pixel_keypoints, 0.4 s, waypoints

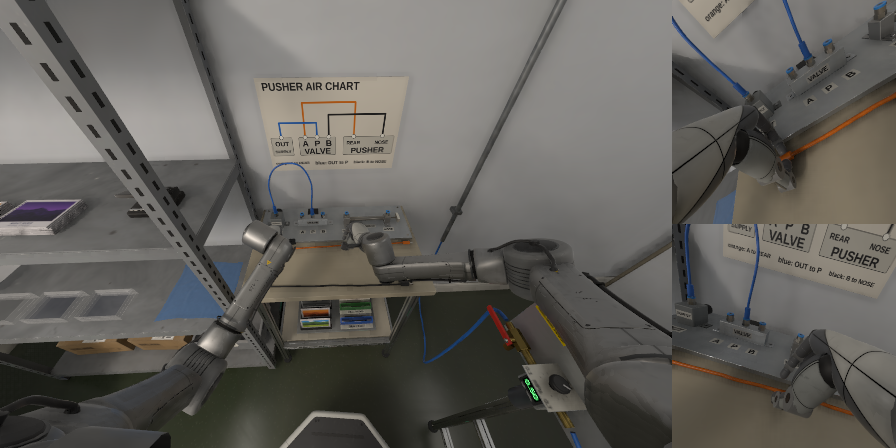R 33 69 846, -37 48 80, 5 -85 53, 12, tips 15 31 134, 16 70 135, 7 47 80, -11 44 72. L -213 96 853, 0 69 73, 13 72 -68, 1, tips 18 -38 122, 19 -62 123, 7 -48 70, -11 -45 62. Base. Head 3 44. Camera 668, 0 -72 -70

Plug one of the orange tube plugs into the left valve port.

R522504500t499500500i500500500m500500499r500500500 L437507497443540501444537493t499498500i500502500m500500503r500501502 B500500500
